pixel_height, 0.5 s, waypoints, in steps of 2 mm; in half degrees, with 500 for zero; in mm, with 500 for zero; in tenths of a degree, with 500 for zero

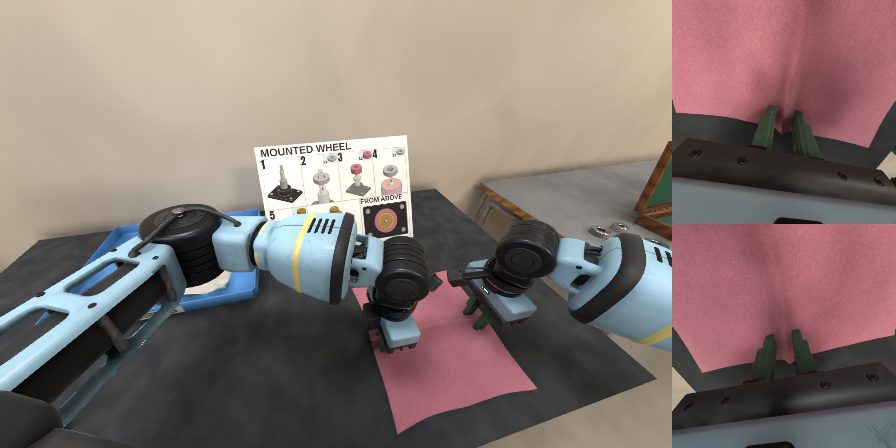R 295 454 248, 0 100 0, -20 0 98, 22. L 93 453 205, 0 100 0, 20 0 -98, 22. Base. Camera 1317, 0 62 78, 100 0 0

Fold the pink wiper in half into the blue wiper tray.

R472317430500499500484 L383338430499501500485 B500500500
